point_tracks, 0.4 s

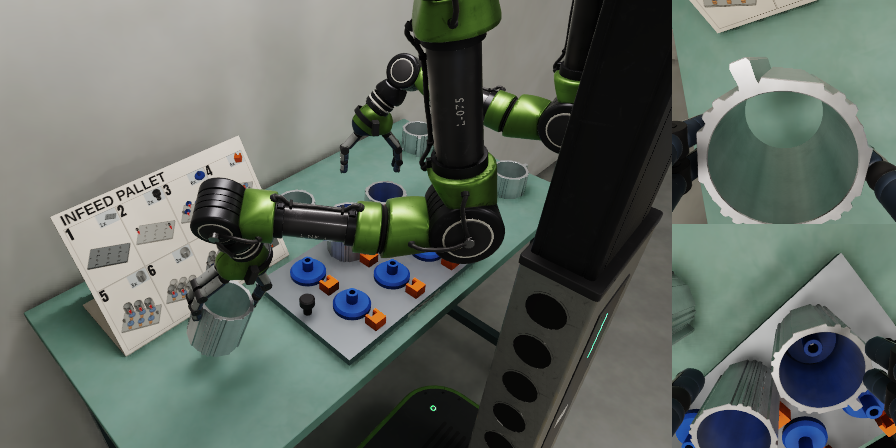R 81 -138 1277, 0 79 61, 99 -7 10, 106, tips 0 -62 145, 12 61 147, -12 61 147. L -192 140 945, -38 72 58, 82 -3 57, 88, tips 0 52 145, 12 -53 147, -12 -53 147. Base. Camera 864, 0 -78 -62
0: (371.5, 118.1, 1.203)
1: (342.7, 166.2, 1.271)
2: (395.7, 162.8, 1.283)
3: (0.000, -0.062, 0.145)
4: (0.012, 0.061, 0.147)
5: (-0.012, 0.061, 0.147)
10: (244.0, 256.6, 0.875)
11: (252.6, 300.1, 0.976)
12: (194.5, 307.2, 0.915)
13: (0.000, 0.052, 0.145)
14: (0.012, -0.053, 0.147)
15: (-0.012, -0.053, 0.147)
base: (0.000, 0.000, 0.000)

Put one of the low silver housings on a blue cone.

0: (390.5, 96.1, 1.297)
1: (362.5, 139.4, 1.375)
2: (412.7, 141.2, 1.368)
3: (0.000, -0.063, 0.145)
10: (243.8, 230.9, 0.912)
11: (240.1, 283.0, 0.994)
12: (202.2, 249.3, 0.996)
13: (0.000, 0.027, 0.144)
14: (0.012, -0.030, 0.146)
15: (-0.012, -0.032, 0.146)
